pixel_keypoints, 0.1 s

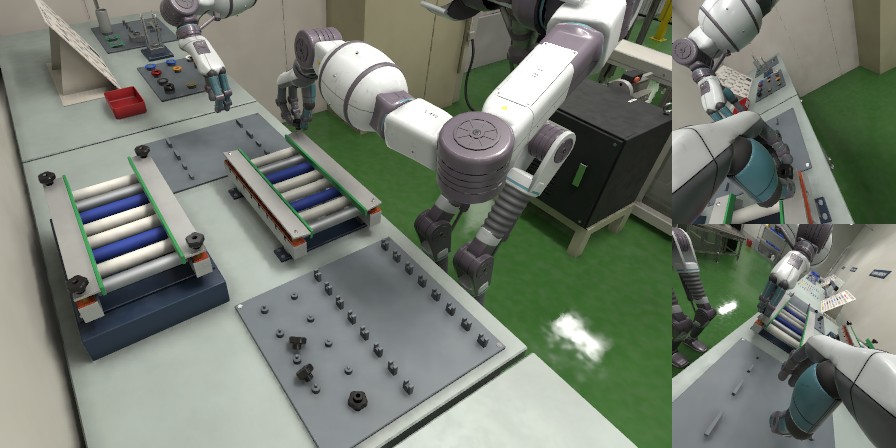R -332 -346 1307, 0 75 66, 53 56 -64, 52, tips 21 22 153, 34 94 155, 9 94 154. L -99 -273 1222, 0 76 65, 67 48 -56, 22, tips 21 -35 153, 34 -76 155, 9 -79 154. Base. Camera 723, 0 -76 -66

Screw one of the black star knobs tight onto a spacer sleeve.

R373251500t500500500i500499500m500499500 L459278501464346505458341498t501483496i499507498m499510496 B500500500
